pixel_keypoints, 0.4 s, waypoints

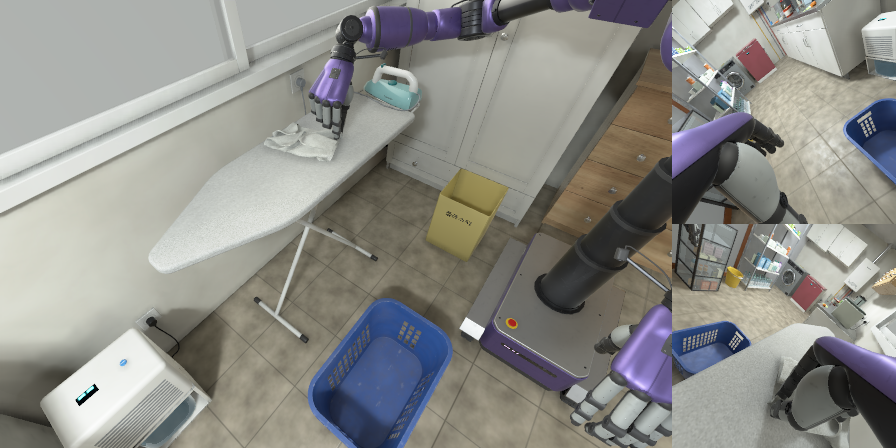R 5 -351 1219, -1 69 72, -40 66 -64, 0, tips 27 67 219, 29 94 221, 11 76 118, -17 71 105, -37 71 95. L 595 364 737, 1 66 75, 62 -59 51, 168, tips 26 18 216, 37 -182 218, 7 -183 219, -22 -184 213, -49 -181 180. Camera 1591, -1 -66 -75

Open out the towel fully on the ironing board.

R502313497503355500499361495t503539485i507463484m500501493r499503494l500501495 L791708500i500500500m500500500
